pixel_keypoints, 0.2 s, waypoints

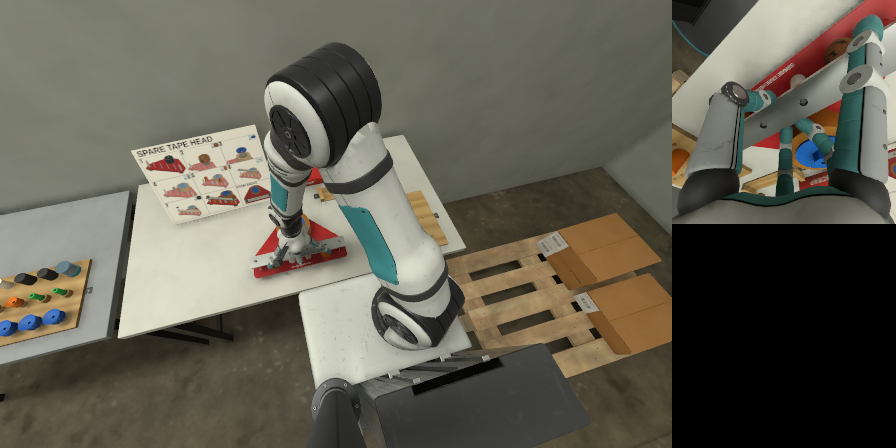R -130 90 873, 0 49 87, -26 -84 47, 35, tips 0 -29 146, 100 -33 140, 12 21 145, -11 21 145, -100 -32 140. Base. Head -15 61. Camera 1776, 0 -49 -87

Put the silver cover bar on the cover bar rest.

R455513492462544497460529489t500526486i500500500m497480490r503479490l500500500 B500500500
